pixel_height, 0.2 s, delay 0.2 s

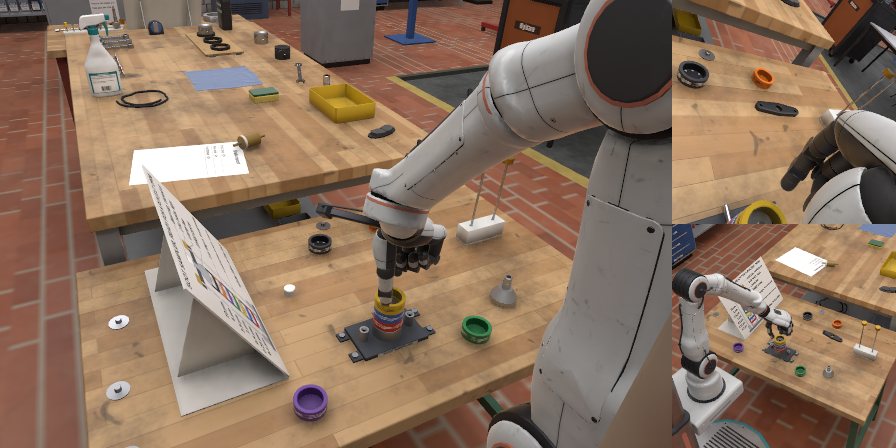R 121 591 710, 0 100 0, 34 0 94, 40, tips 21 27 177, 22 115 178, 9 62 105, -14 57 94, -30 55 84. Base. Camera 725, 2 55 84, 100 -3 0

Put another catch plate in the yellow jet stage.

R391282133500500500492t500505500i500493500m500500500r500500500l500501499
